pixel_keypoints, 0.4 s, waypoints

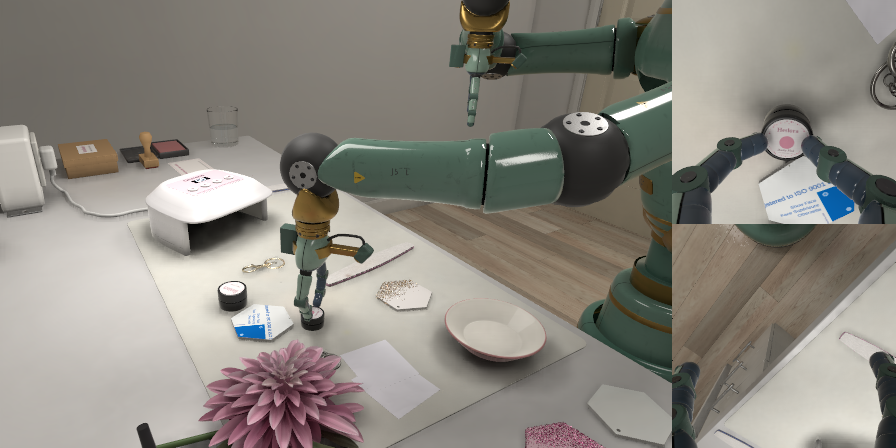R 208 -170 754, -1 91 42, -24 40 -88, 83, tips 0 -49 96, 0 49 97. L -27 97 571, -2 91 41, -33 39 -86, 16, tips 0 14 95, 0 -13 96. Camera 350, 2 -91 -41

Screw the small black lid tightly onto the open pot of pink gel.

R644210501 L478500512474645523481630499t500474483i500536471
